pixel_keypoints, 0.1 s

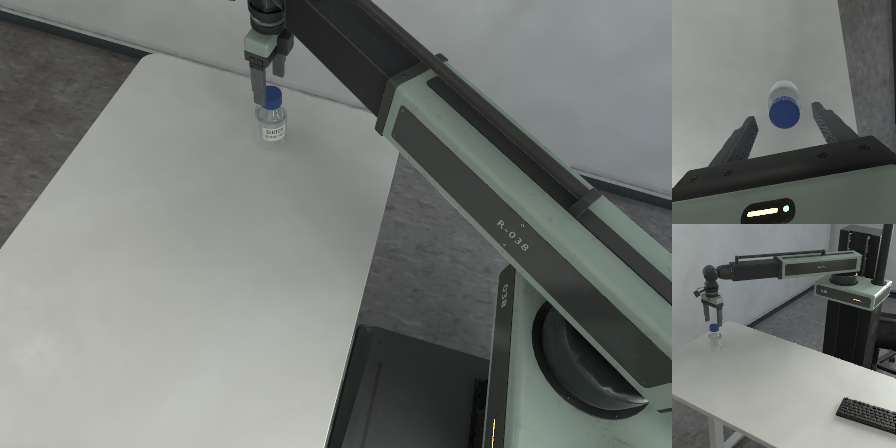R -138 -291 945, -11 49 86, 35 -79 50, 80. Camera 854, 11 -49 -86

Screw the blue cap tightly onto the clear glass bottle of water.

R432199471
